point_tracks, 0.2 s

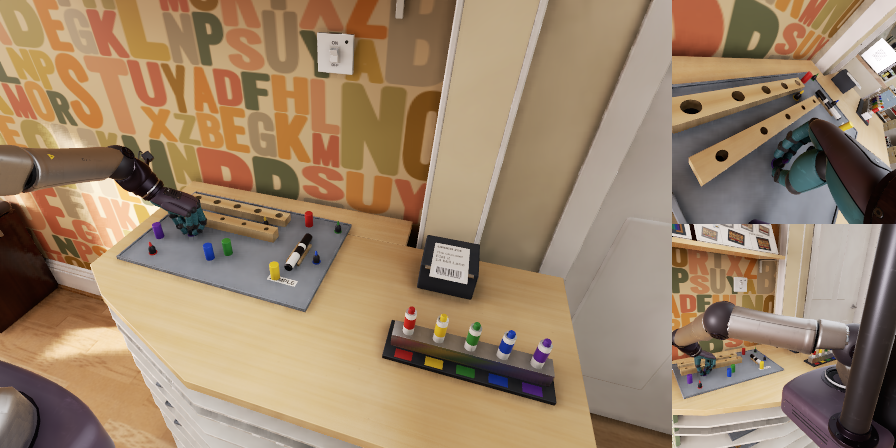R -377 13 1023, 0 80 59, 99 -6 8, 11, tips 15 32 124, 24 57 126, 6 58 126, -10 40 66, -22 39 60. Base. Camera 643, 0 -80 -59
0: (179.0, 188.5, 0.952)
1: (183.7, 228.4, 1.022)
2: (195.9, 227.7, 1.024)
3: (0.015, 0.032, 0.124)
4: (0.024, 0.057, 0.126)
5: (0.006, 0.058, 0.126)
6: (-0.010, 0.040, 0.066)
7: (-0.022, 0.039, 0.060)
base: (0.000, 0.000, 0.000)

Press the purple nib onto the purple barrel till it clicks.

0: (178.6, 188.3, 0.950)
1: (185.6, 228.2, 1.021)
2: (193.5, 227.7, 1.023)
3: (0.015, 0.033, 0.124)
4: (0.024, 0.056, 0.126)
5: (0.006, 0.057, 0.126)
6: (-0.011, 0.040, 0.066)
7: (-0.021, 0.039, 0.060)
